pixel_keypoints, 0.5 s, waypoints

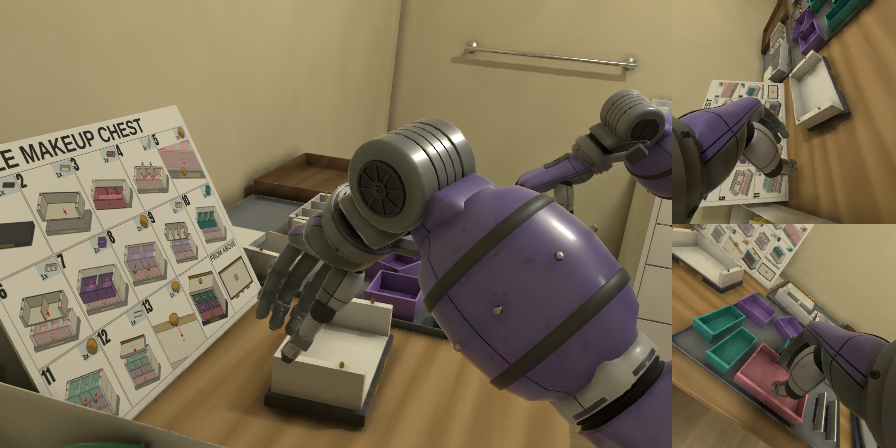R 304 22 1028, -9 95 31, -97 -15 17, 29, tips 15 25 124, 21 69 126, 4 70 125, -13 70 122. L -41 102 618, -49 84 22, 12 32 -94, 36, tips 15 -21 124, 21 -73 125, 4 -72 125, -13 -72 121. Base. Camera 426, 9 -94 -32

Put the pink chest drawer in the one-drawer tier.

R720412515724528512689519518t500500500i500500499m500500500r500500500 L518505497456692492451645499t500501500i500500500m500500500r500500500 B500500500
